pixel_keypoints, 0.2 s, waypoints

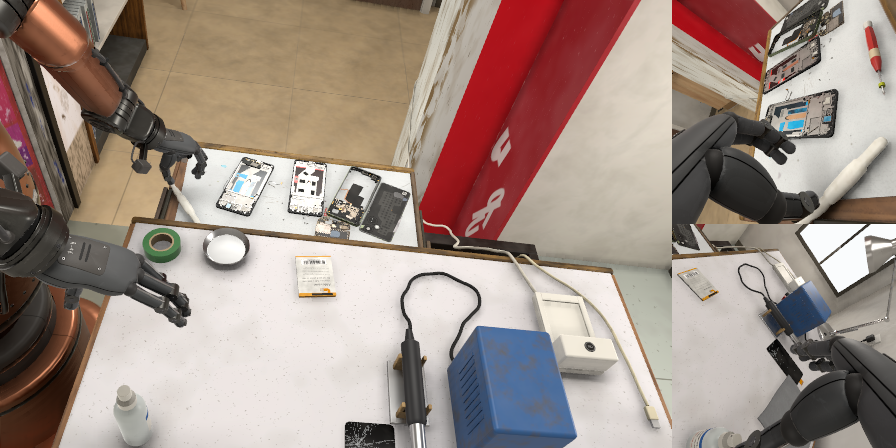R -229 83 567, -15 65 75, 99 4 16, 81, tips 13 -9 104, 19 101 98, 3 108 100, -12 105 96. L -293 -93 1034, -15 65 75, -82 34 -46, 38, tips 13 -14 104, 20 -65 105, 5 -64 105, -8 -34 56. Camera 836, 15 -65 -75

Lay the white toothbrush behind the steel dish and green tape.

R264508500t499500500i500503498m500500500r500499500 L344365512333443510363429512t500500500i500500500m500500500r500500500
